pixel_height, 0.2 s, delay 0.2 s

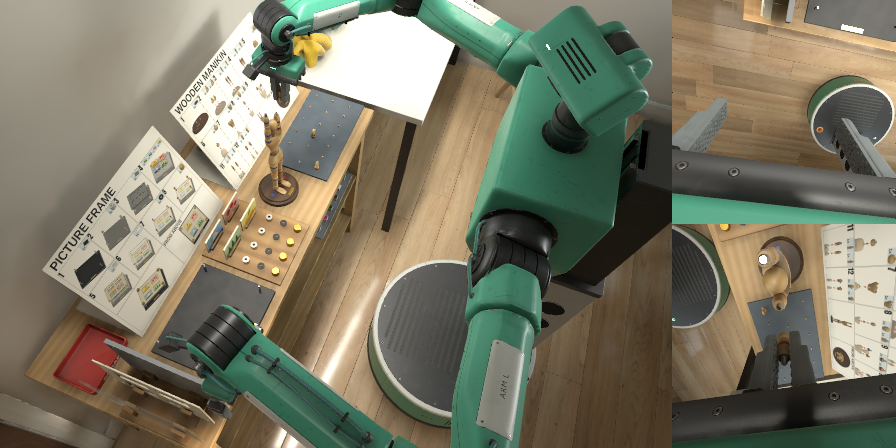R -94 917 882, 0 100 0, -91 0 41, 12. L -123 886 211, 0 100 0, 36 0 93, 110. Base. Camera 1252, 3 86 50, 100 -4 0

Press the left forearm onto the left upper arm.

R274103337500500501488 L241377366500500500500 B500500500
